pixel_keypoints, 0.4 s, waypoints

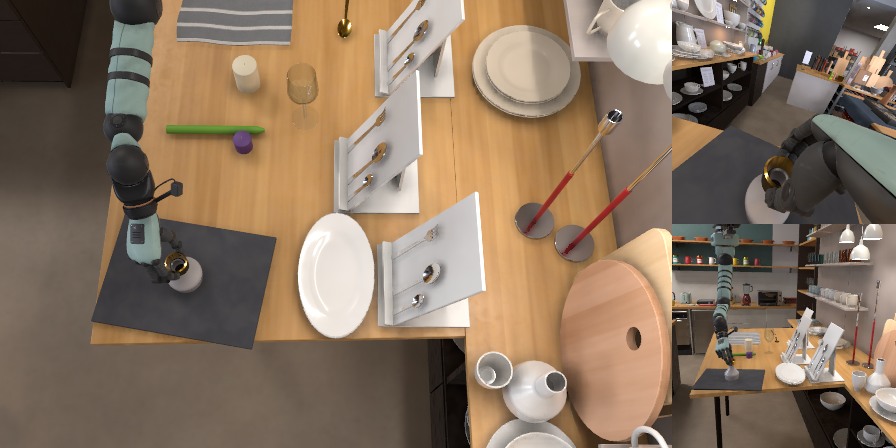R -335 83 1340, 31 46 83, -16 89 -43, 38, tips 16 18 125, 23 71 125, 5 70 125, -12 42 56, -28 39 51. Base. Camera 1387, 0 -37 -93

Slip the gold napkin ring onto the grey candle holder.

R309516502344544498336571503t501518496i499492498m500492498r500500501l500501499 B500500500
